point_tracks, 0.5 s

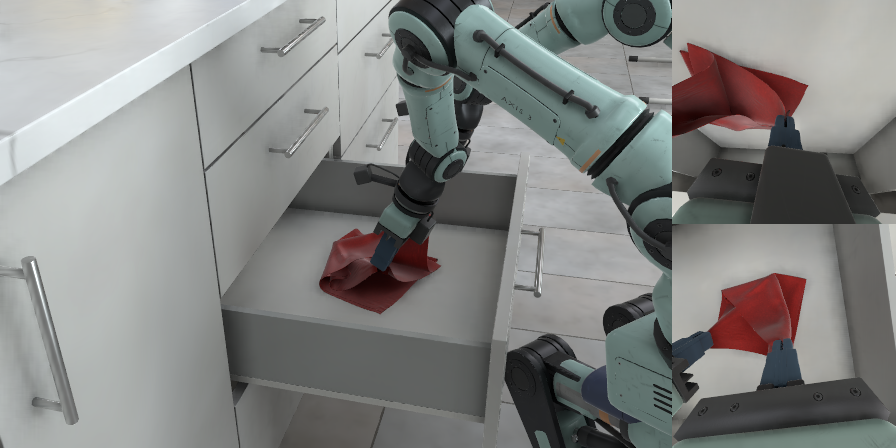R 147 -52 1287, -33 78 54, 27 -47 84, 2. L 75 58 1196, -33 71 62, -50 43 -75, 2. Camera 1075, -3 -88 -48
0: (446.4, 136.5, 1.223)
1: (417.4, 196.3, 1.278)
2: (419.5, 190.9, 1.297)
10: (409.4, 204.9, 1.122)
11: (378.0, 261.3, 1.188)
12: (383.9, 255.1, 1.204)

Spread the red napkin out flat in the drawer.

0: (462.4, 108.8, 1.200)
1: (427.8, 167.9, 1.259)
2: (429.6, 163.1, 1.275)
10: (421.8, 189.6, 1.070)
11: (388.0, 250.1, 1.134)
12: (392.9, 244.1, 1.150)
